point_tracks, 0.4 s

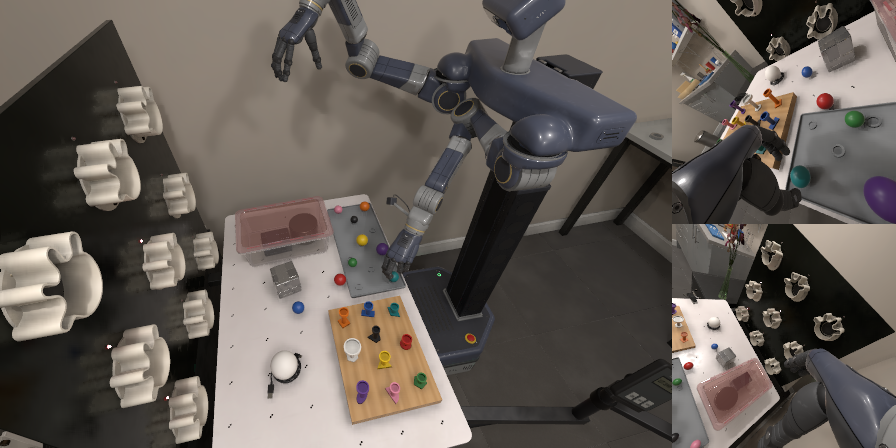R -92 -410 858, 3 71 70, -75 48 -45, 96, tips 15 -12 123, 21 106 124, 4 106 125, -13 107 122, -28 104 102. L 183 135 1002, 3 71 70, 64 -55 53, 48, tips 15 -15 125, 24 -78 126, 6 -78 125, -10 -40 66, -22 -39 59. Base. Camera 881, -3 -71 -70
0: (295.3, 17.5, 0.774)
1: (317.6, 64.0, 0.884)
2: (282.8, 75.6, 0.832)
3: (0.015, -0.012, 0.123)
4: (0.021, 0.106, 0.124)
5: (0.004, 0.106, 0.125)
6: (-0.013, 0.107, 0.122)
7: (-0.028, 0.104, 0.102)
10: (397.7, 240.3, 0.918)
11: (399.5, 259.5, 1.021)
12: (387.6, 273.2, 0.984)
13: (0.015, -0.015, 0.125)
14: (0.024, -0.078, 0.126)
15: (0.006, -0.078, 0.125)
16: (-0.010, -0.040, 0.066)
17: (-0.022, -0.039, 0.059)
base: (0.000, 0.000, 0.000)

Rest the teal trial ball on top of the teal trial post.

0: (295.5, 17.3, 0.774)
1: (317.7, 63.9, 0.884)
2: (282.9, 75.5, 0.832)
10: (397.2, 241.4, 0.922)
11: (399.2, 260.2, 1.024)
12: (387.1, 274.0, 0.988)
13: (0.015, -0.014, 0.125)
16: (-0.010, -0.041, 0.065)
17: (-0.021, -0.039, 0.059)
